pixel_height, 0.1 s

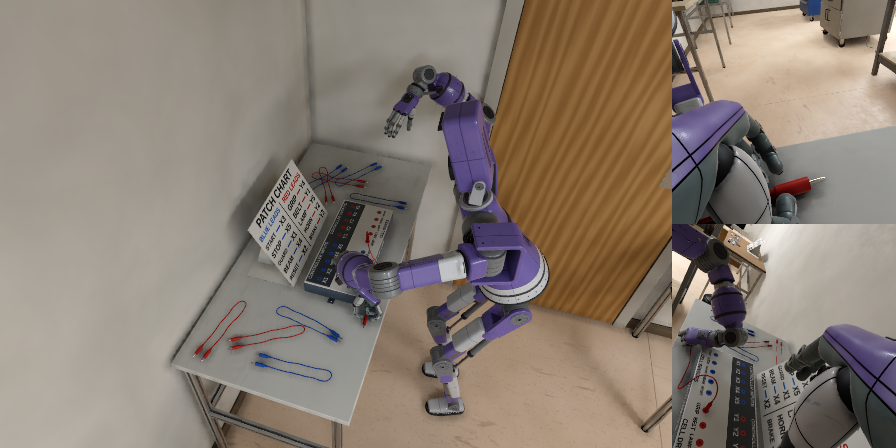R 237 1047 1555, -17 96 -21, -61 -27 -75, 96, tips 15 -12 123, 21 106 124, 4 106 125, -13 107 122. L 97 1463 998, -11 88 -46, -97 0 23, 11, tips 17 -29 106, 18 -65 108, 7 -44 74, -10 -40 66. Base. Camera 1466, 0 70 71, 100 1 0

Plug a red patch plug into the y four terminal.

R400130419t500500500i500500500m500500500r500500500 L365320000500500500501t500500500i500500500m500500500r500500500 B500500500
